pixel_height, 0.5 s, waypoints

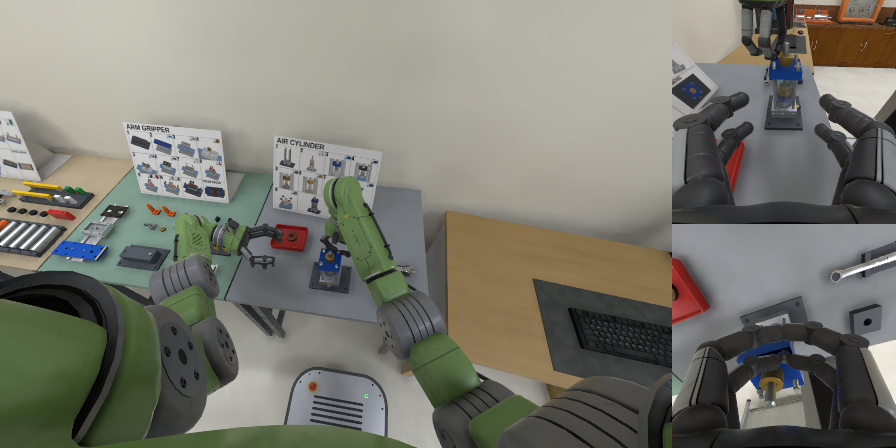R 18 678 395, 0 100 0, 90 0 -43, 0, tips 18 -5 129, 18 4 129, -18 12 131, -18 -12 131. L -192 669 386, 96 26 -14, -14 0 -99, 72, tips 18 44 147, 18 -44 147, -18 -43 147, -18 44 146. Base. Camera 828, 0 81 59, 100 0 0

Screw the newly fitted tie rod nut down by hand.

R343250150500602500500t500518485i500473475m500469474r500531474 L274248160500500500499t500500500i500500500m500500500r500500501 B500500500
